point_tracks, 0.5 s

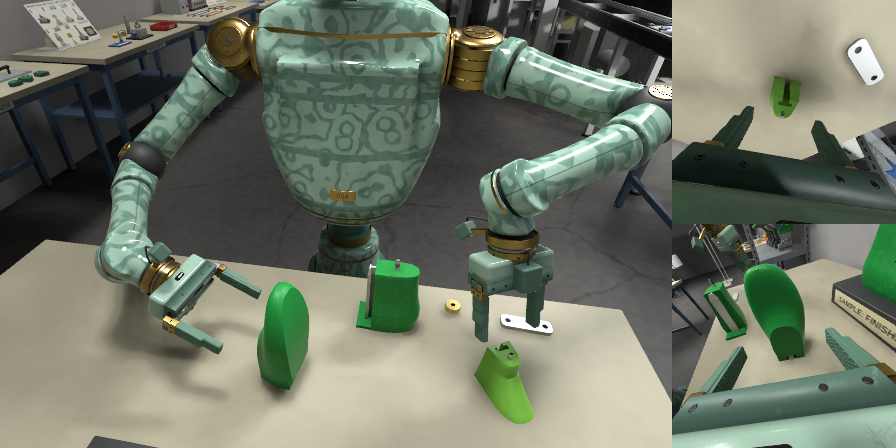R -162 149 646, 89 46 -6, -33 54 -77, 110. L 262 154 611, 9 95 31, 95 -17 24, 81. Base. Camera 597, 0 -82 -58
0: (170.4, 280.9, 0.654)
1: (254.1, 288.6, 0.697)
2: (211.5, 346.9, 0.596)
10: (510.1, 251.3, 0.574)
11: (534.2, 316.2, 0.624)
12: (477.8, 331.8, 0.599)
base: (0.000, 0.000, 0.000)

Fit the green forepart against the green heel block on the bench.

0: (177.3, 284.8, 0.653)
1: (260.7, 292.3, 0.695)
2: (219.1, 351.3, 0.595)
10: (509.9, 251.3, 0.574)
11: (534.1, 316.1, 0.624)
12: (477.7, 331.9, 0.599)
